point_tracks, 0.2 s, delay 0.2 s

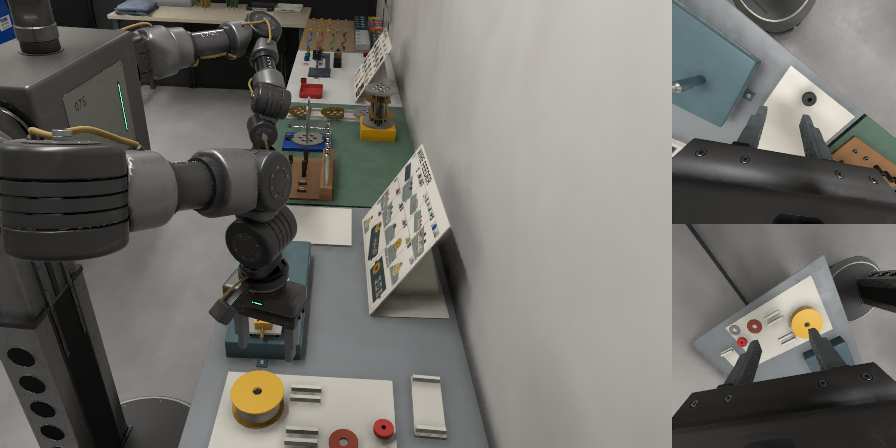R -106 186 793, -4 84 54, -95 -21 25, 66. L -196 -63 1421, -4 84 54, -36 -52 77, 46. Camera 1705, 4 -84 -54
0: (263.3, 284.0, 0.728)
1: (291.9, 352.3, 0.782)
2: (240.6, 337.2, 0.804)
10: (262.3, 160.5, 1.356)
11: (260.8, 194.3, 1.447)
12: (267.0, 206.0, 1.396)

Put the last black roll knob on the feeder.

0: (263.3, 284.5, 0.728)
1: (291.9, 352.8, 0.782)
2: (240.6, 337.6, 0.804)
10: (257.0, 167.0, 1.414)
11: (253.3, 199.6, 1.502)
12: (264.1, 209.9, 1.457)
